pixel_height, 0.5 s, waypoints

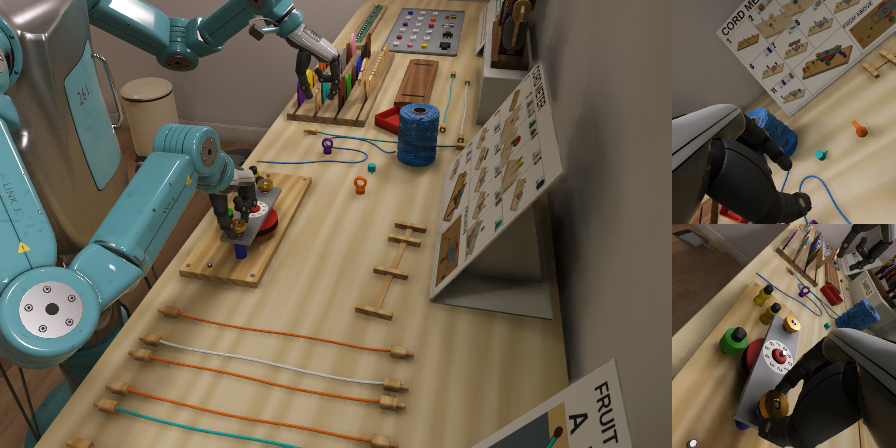R -172 556 765, 0 100 0, 42 0 91, 16, tips 13 25 125, 15 67 126, 6 44 69. L -38 468 1100, 0 100 0, -99 0 12, 17, tips 15 -25 124, 15 -69 126, 7 -44 74. Base. Camera 643, -1 59 81, 100 1 0

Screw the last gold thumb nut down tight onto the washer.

R236222088500500500492t484506499i517494499m500500499 L319092175500500500499t500499500i500500500m500500500 B500500500
